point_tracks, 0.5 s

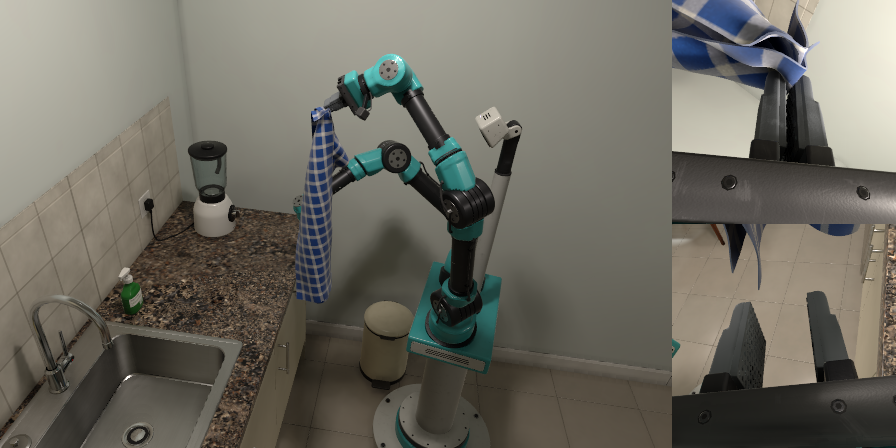R -66 122 1773, 13 76 -63, -99 4 -15, 32. L -16 -319 1378, -86 34 38, -51 -67 -54, 4. Camera 2135, 5 -83 -55
0: (312.3, 231.5, 1.849)
1: (323.2, 258.1, 1.777)
2: (308.3, 258.8, 1.769)
10: (368.4, 84.3, 1.332)
11: (326.6, 100.7, 1.371)
12: (331.2, 107.7, 1.384)

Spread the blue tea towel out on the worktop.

0: (311.7, 236.8, 1.836)
1: (324.4, 261.9, 1.759)
2: (309.4, 263.1, 1.750)
10: (368.5, 84.4, 1.332)
11: (327.0, 101.2, 1.372)
12: (330.9, 107.2, 1.383)
